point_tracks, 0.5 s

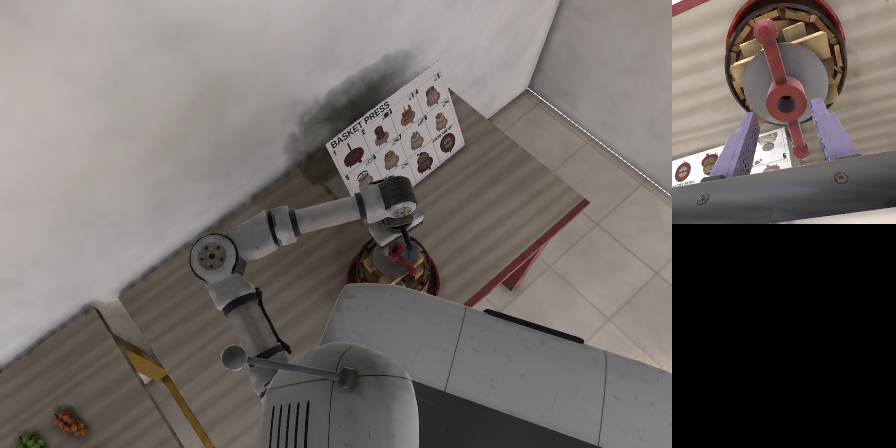R 135 44 1215, 8 43 90, -83 52 -18, 50. Base. Camera 2147, -8 -44 -90
0: (395.2, 219.4, 1.107)
1: (406.2, 234.2, 1.221)
2: (381.6, 250.2, 1.209)
base: (0.000, 0.000, 0.000)

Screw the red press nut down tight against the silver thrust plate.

0: (391.4, 223.3, 1.103)
1: (395.5, 242.2, 1.214)
2: (385.0, 249.0, 1.209)
